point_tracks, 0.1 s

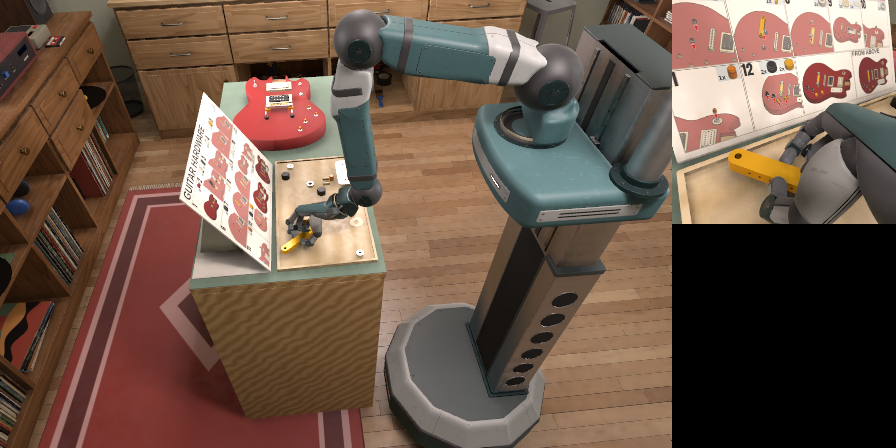R -100 46 1148, -39 87 30, -71 -49 50, 7, tips 18 31 107, 19 60 109, 6 45 64. Base. Camera 1728, -2 -69 -72
0: (314.0, 199.8, 1.113)
1: (299.8, 243.6, 1.142)
2: (292.8, 238.2, 1.155)
3: (0.018, 0.031, 0.107)
4: (0.019, 0.060, 0.109)
5: (0.006, 0.045, 0.064)
base: (0.000, 0.000, 0.000)

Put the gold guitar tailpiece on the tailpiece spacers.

0: (314.1, 197.5, 1.109)
1: (299.0, 240.9, 1.139)
2: (293.8, 236.9, 1.149)
3: (0.018, 0.034, 0.104)
4: (0.020, 0.053, 0.104)
5: (0.006, 0.045, 0.063)
base: (0.000, 0.000, -0.001)
